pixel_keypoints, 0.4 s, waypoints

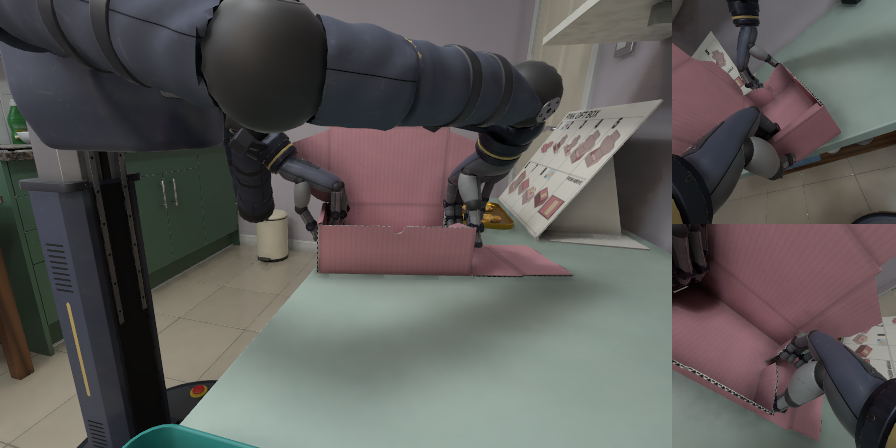R 204 8 546, -1 96 27, -2 -27 96, 67, tips 10 -3 125, 21 78 125, 4 80 125, -13 77 122, -27 80 109. L -16 15 579, 14 96 26, -99 11 12, 3, tips 16 -31 123, 19 -49 124, 4 -48 126, -12 -56 120, -27 -50 108. Base. Camera 1011, 1 -96 -27

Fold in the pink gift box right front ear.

R617396501617517521603499484t505514502i500491500m500493500r500496500l500496500 L480408500485513500495511501t504468486i500518490m501515490r500501500l500500500 B500500500
